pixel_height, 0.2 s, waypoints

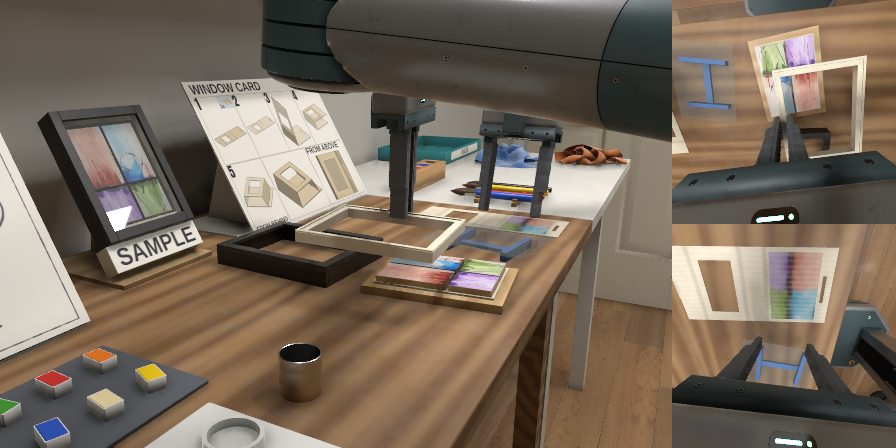R 298 245 1016, -13 98 -17, 80 0 -60, 80. L 92 201 833, -1 100 2, -44 1 -90, 11. Base. Camera 297, 0 26 97, 100 1 0

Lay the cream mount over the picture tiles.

R508206053 L435214082501496500489 B500500500
